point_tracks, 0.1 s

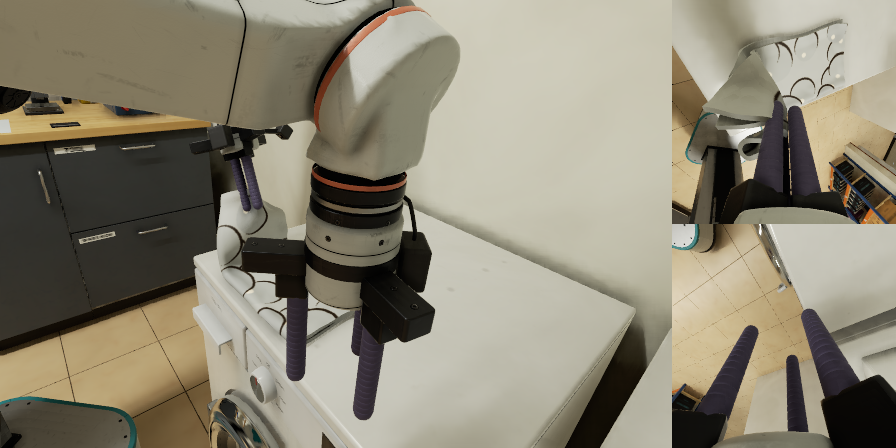R 3 129 327, -7 90 44, 51 -35 79, 60. L -146 -36 660, 22 97 12, 62 -5 -78, 9. Camera 406, 6 -90 -44
0: (350.2, 252.9, 0.274)
1: (313.3, 403.3, 0.296)
2: (359.8, 342.6, 0.359)
10: (235.7, 135.3, 0.645)
11: (256.7, 201.9, 0.648)
12: (249.3, 203.4, 0.671)

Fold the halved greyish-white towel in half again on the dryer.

0: (350.6, 252.7, 0.275)
1: (313.4, 403.0, 0.296)
2: (359.8, 342.3, 0.359)
10: (241.4, 132.3, 0.626)
11: (260.4, 201.8, 0.637)
12: (253.0, 202.1, 0.658)
